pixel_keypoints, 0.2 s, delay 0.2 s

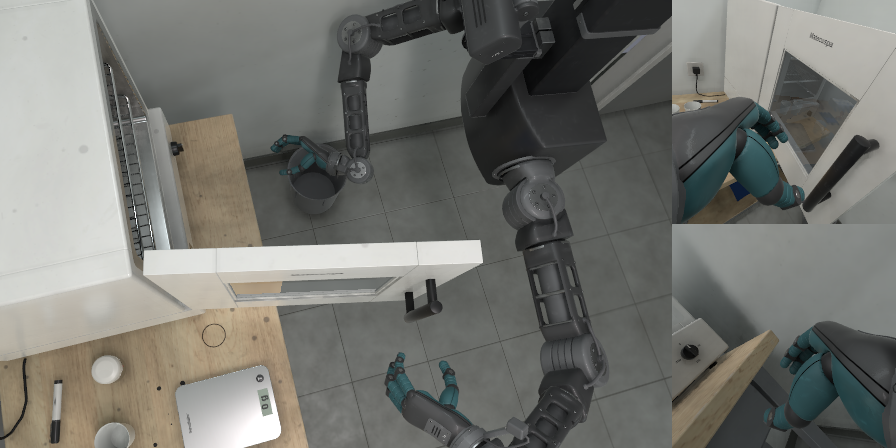R -154 -176 1458, -93 34 11, -33 -94 13, 56, tips 15 11 124, 20 82 125, 4 82 125, -12 83 122. L 147 241 910, 2 -55 84, 99 14 7, 60, tips 15 -9 124, 21 -84 125, 4 -84 125, -13 -85 121. Base. Camera 2235, 10 -26 -96

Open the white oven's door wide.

R484380500449424500439382500t501500500i500500500m501501500r500501500 L594800498608714499560704499t500500500i500500500m500500500r500500500 B500500500
